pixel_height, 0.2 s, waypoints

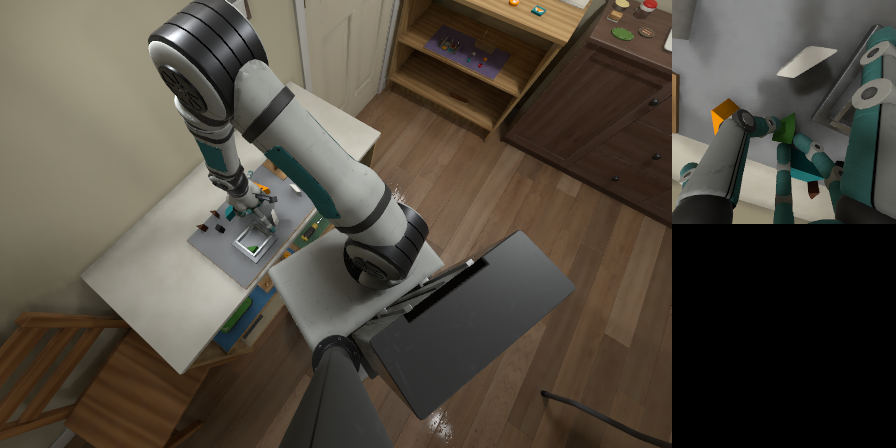R -288 846 395, -4 100 9, -91 0 -40, 24, tips 0 -20 146, 112 -37 130, 12 16 146, -12 16 146, -113 -37 129. Camera 895, 0 93 36, 100 0 0

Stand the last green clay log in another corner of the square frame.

R251205048500500500501t500500500i501500500m500500500r500501500l500500499
